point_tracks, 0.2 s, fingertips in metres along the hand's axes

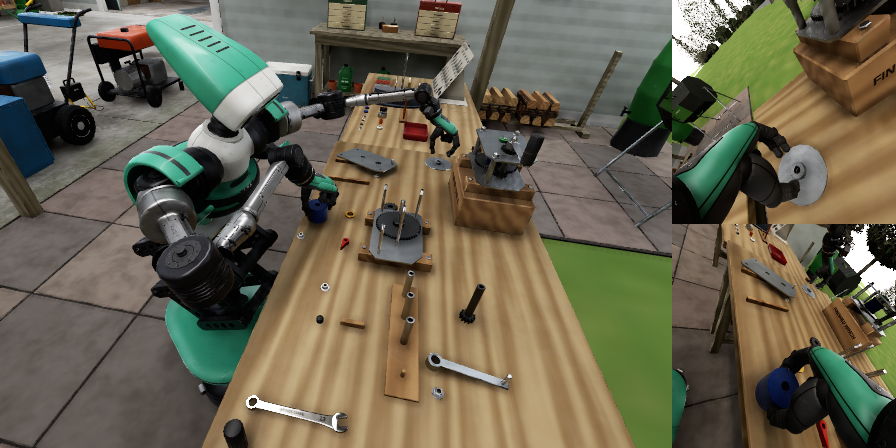R -51 -44 946, -5 78 62, 77 -36 52, 52, tips 15 15 124, 24 82 126, 6 81 125, -10 42 56, -22 42 51. L 388 -267 1245, -5 78 62, -98 -15 11, 42, tips 15 -19 124, 24 -76 125, 6 -75 125, -10 -41 66, -21 -39 59. Base. Camera 1447, 5 -78 -62
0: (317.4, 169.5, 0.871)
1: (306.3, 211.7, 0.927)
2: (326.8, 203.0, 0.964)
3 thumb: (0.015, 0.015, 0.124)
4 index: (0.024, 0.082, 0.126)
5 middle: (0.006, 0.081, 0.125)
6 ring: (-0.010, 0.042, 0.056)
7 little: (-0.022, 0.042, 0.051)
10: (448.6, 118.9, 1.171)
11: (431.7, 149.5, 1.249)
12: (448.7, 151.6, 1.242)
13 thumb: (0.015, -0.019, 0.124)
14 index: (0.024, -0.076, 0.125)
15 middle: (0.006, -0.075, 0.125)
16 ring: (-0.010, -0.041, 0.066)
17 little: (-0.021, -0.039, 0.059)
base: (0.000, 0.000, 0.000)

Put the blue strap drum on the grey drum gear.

0: (317.7, 161.5, 0.856)
1: (308.7, 203.9, 0.916)
2: (325.1, 197.1, 0.945)
3 thumb: (0.017, 0.034, 0.121)
4 index: (0.023, 0.073, 0.125)
5 middle: (0.006, 0.071, 0.123)
6 ring: (-0.011, 0.042, 0.056)
7 little: (-0.021, 0.041, 0.052)
10: (448.6, 118.9, 1.171)
11: (431.6, 149.5, 1.249)
12: (448.8, 151.6, 1.242)
